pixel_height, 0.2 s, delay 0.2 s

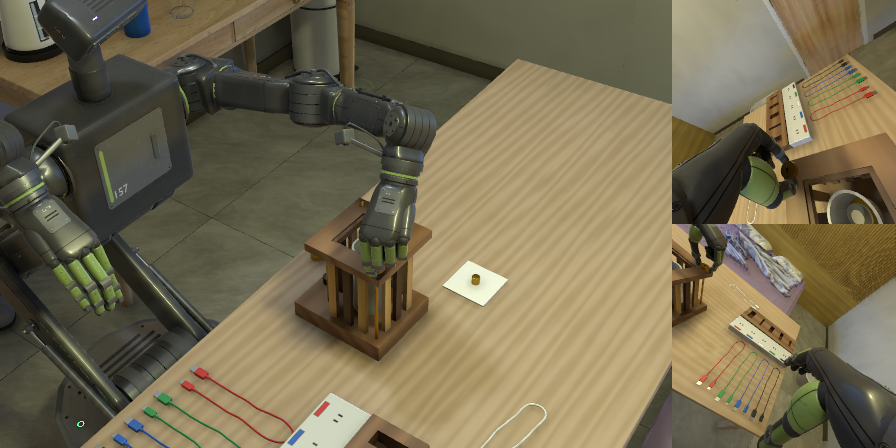R -377 822 879, 0 100 0, 80 0 -60, 96, tips 15 -12 123, 21 106 124, 4 106 125, -13 107 122, -28 104 102. L 39 918 1006, 0 100 0, 37 0 93, 11, tips 15 -27 124, 15 -63 125, 6 -43 72, -10 -40 64, -21 -39 57. Base. Camera 1128, -2 64 77, 100 3 0

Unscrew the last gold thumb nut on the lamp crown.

R085280306500500500500 L376263210501454500489t501485496i502514495m500500495r500500495l500500496 B500500500
